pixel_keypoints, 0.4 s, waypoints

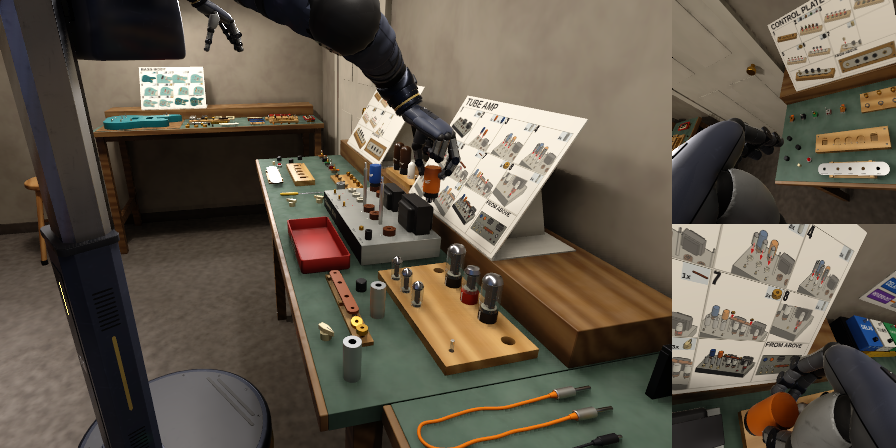R 203 -112 886, 0 92 38, 90 17 -40, 26, tips 15 26 124, 24 67 125, 6 67 125, -11 43 56, -22 42 51. L -353 -557 1333, 0 92 38, -72 27 -64, 96, tips 15 12 123, 21 -106 124, 4 -106 125, -13 -107 122, -28 -104 102. Base. Camera 450, 0 -92 -38

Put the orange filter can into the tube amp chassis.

R571317647562392636574394644t504532488i497483495m499485494r500500500l501499500 L384172500371236500404236500 B500500500
